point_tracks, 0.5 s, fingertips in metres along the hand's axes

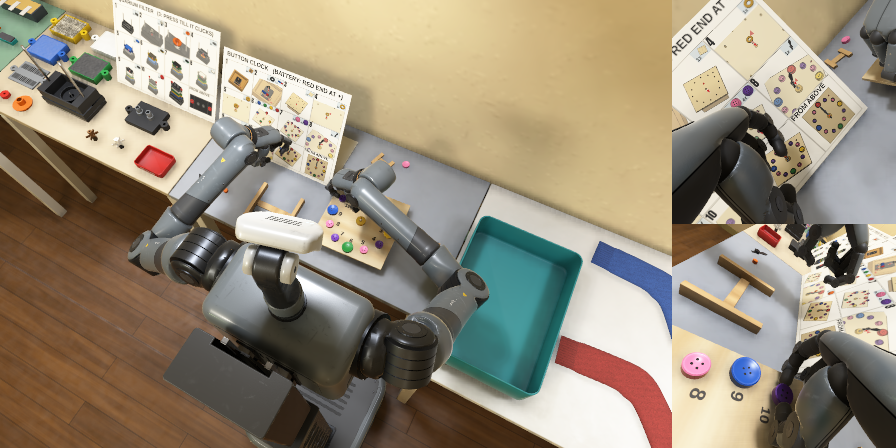R 23 -76 1421, 3 46 89, -76 -56 32, 8, tips 17 29 107, 25 62 108, 6 45 64, -13 42 56. L -181 -199 1420, 3 44 89, -70 65 -30, 18, tips 17 -23 108, 26 -70 109, 6 -44 75, -13 -40 66. Base. Camera 1283, -4 -45 -89
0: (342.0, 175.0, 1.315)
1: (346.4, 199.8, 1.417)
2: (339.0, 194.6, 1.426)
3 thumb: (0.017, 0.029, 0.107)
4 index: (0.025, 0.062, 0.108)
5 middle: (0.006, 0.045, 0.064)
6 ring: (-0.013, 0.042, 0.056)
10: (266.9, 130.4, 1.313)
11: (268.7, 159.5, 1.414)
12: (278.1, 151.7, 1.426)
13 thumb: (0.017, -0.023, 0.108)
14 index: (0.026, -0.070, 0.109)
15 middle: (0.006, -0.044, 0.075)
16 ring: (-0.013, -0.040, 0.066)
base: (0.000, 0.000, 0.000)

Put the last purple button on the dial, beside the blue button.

0: (342.3, 175.8, 1.318)
1: (345.6, 199.8, 1.422)
2: (340.4, 196.1, 1.428)
3 thumb: (0.018, 0.031, 0.107)
4 index: (0.024, 0.058, 0.107)
6 ring: (-0.013, 0.043, 0.056)
10: (266.9, 130.4, 1.313)
11: (268.7, 159.5, 1.414)
12: (278.1, 151.6, 1.426)
13 thumb: (0.017, -0.023, 0.107)
16 ring: (-0.013, -0.040, 0.067)
